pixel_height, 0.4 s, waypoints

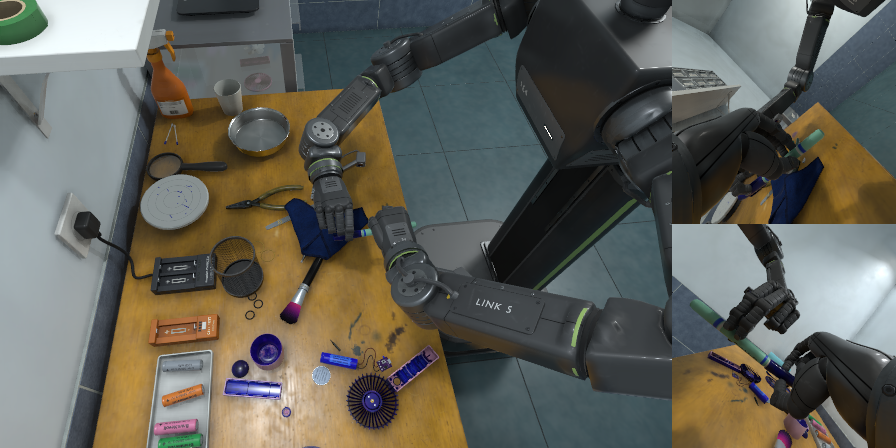R 25 603 349, 16 71 -68, 14 -70 -70, 4, tips 14 26 91, 16 49 92, 5 37 53, -9 36 47, -18 35 43. L 100 589 369, -9 86 50, 17 51 -85, 6, tips 14 -28 104, 21 -46 105, 6 -47 105, -9 -36 47, -18 -35 43. Camera 721, 1 84 54, 100 -1 0

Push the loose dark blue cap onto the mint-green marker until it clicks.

R348240117500500500496t503518488i503484492m500500500r500500500l500500500 L387227131500500500494t502474488i496513494m498512493r500500500l500500500
